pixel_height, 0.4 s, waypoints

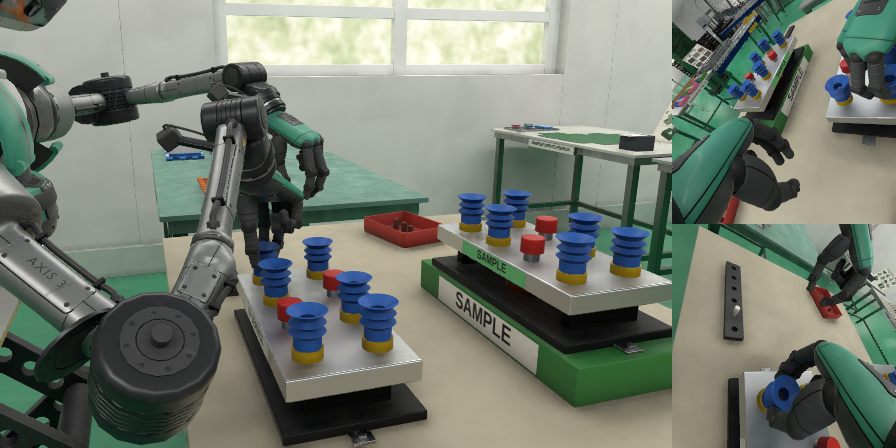R -105 259 816, 0 100 -1, 28 1 96, 32, tips 15 22 124, 24 68 125, 6 70 126, -10 40 64, -21 39 58. L -64 209 1012, 6 100 -3, -87 6 48, 24, tips 15 -27 125, 24 -66 126, 6 -66 125, -10 -40 66, -21 -39 59. Base. Camera 373, 0 26 97, 100 0 0

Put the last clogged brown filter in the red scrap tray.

R264224157501503500484t503533489i498483495m499483493r500500497l501501497 L291195162500512500501t500500500i500499500m500500500r500500500l500500500
